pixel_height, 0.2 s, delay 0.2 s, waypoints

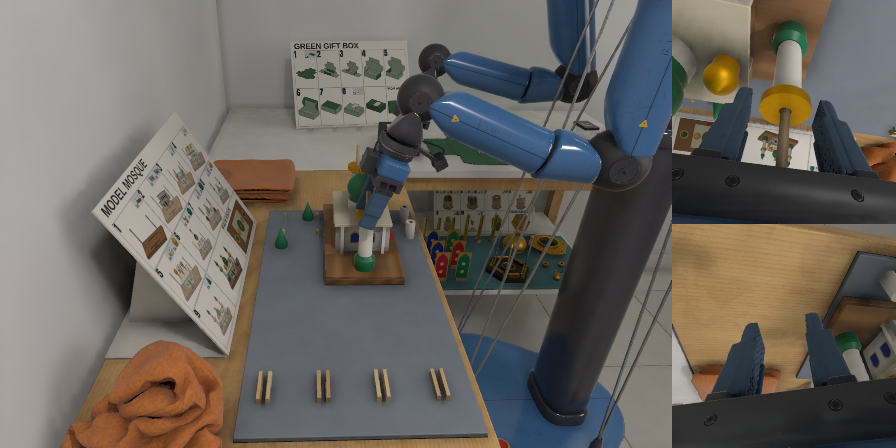R 163 447 1133, -32 94 -13, 38 0 -92, 38. L 64 427 770, -34 94 -2, 4 0 -100, 54. Base. Camera 574, 1 51 86, 100 -2 0

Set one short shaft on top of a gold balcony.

R398153123500500500500 L365203166501499500500 B500500500
